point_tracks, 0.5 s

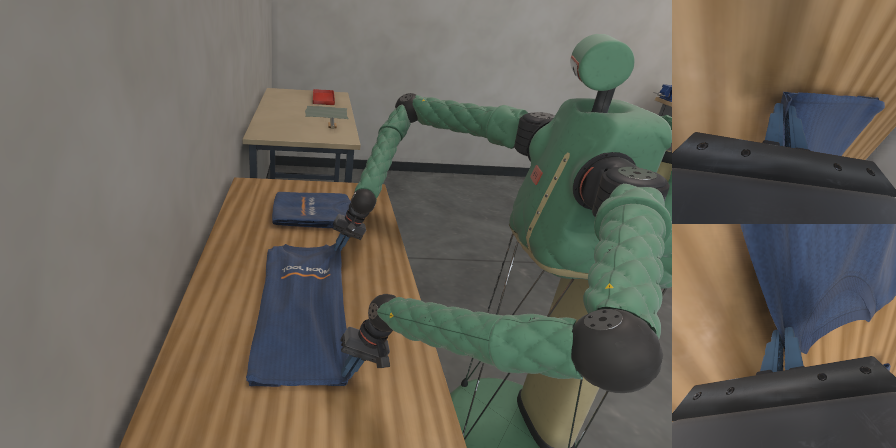R 7 87 1699, -43 80 42, -90 -36 -24, 5. L 30 376 1166, -43 80 41, -90 -36 -24, 5. Base. Camera 910, 6 -88 -47
0: (351.4, 220.5, 1.649)
1: (340.0, 247.8, 1.702)
2: (333.9, 245.4, 1.696)
10: (368.5, 337.8, 1.116)
11: (342.3, 369.4, 1.163)
12: (351.0, 372.2, 1.169)
base: (0.000, 0.000, 0.000)

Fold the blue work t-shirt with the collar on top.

0: (352.6, 220.7, 1.651)
1: (341.4, 247.9, 1.704)
2: (335.0, 245.4, 1.698)
10: (370.2, 338.3, 1.116)
11: (343.5, 369.8, 1.162)
12: (352.9, 372.8, 1.169)
